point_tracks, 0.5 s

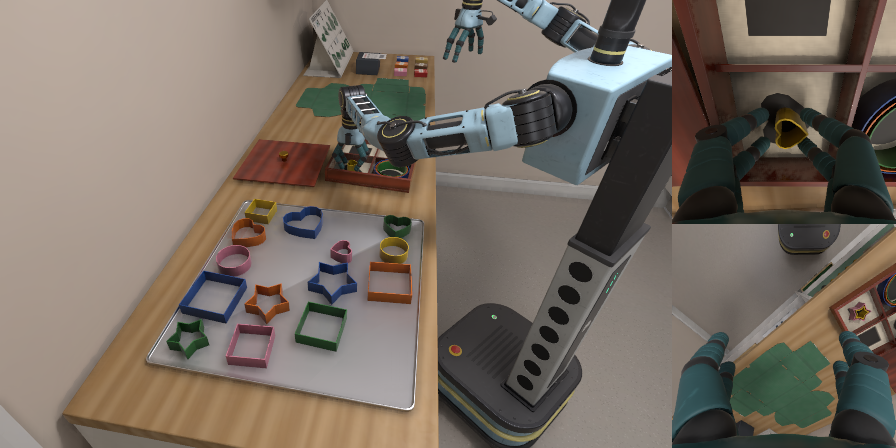R 417 -560 1375, 1 78 63, -78 40 -49, 112, tips 19 -66 131, 19 66 131, -19 66 131, -19 -66 131. L 48 -196 1361, 0 78 63, 96 17 -21, 32, tips 19 24 131, 19 -24 131, -19 -24 131, -19 24 131. Base. Camera 1589, 0 -78 -63
0: (469.6, 11.6, 1.300)
1: (474.8, 47.8, 1.407)
2: (449.5, 55.9, 1.343)
3: (0.019, -0.066, 0.131)
4: (0.019, 0.066, 0.131)
5: (-0.019, 0.066, 0.131)
6: (-0.019, -0.066, 0.131)
10: (350.4, 128.5, 1.286)
11: (357.4, 163.7, 1.356)
12: (342.0, 161.5, 1.367)
13: (0.019, 0.024, 0.131)
14: (0.019, -0.024, 0.131)
15: (-0.019, -0.024, 0.131)
16: (-0.019, 0.024, 0.131)
base: (0.000, 0.000, 0.000)

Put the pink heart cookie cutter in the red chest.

10: (350.4, 124.9, 1.279)
11: (357.8, 160.5, 1.349)
12: (341.7, 158.3, 1.360)
13: (0.019, 0.025, 0.131)
14: (0.019, -0.025, 0.131)
16: (-0.019, 0.024, 0.130)
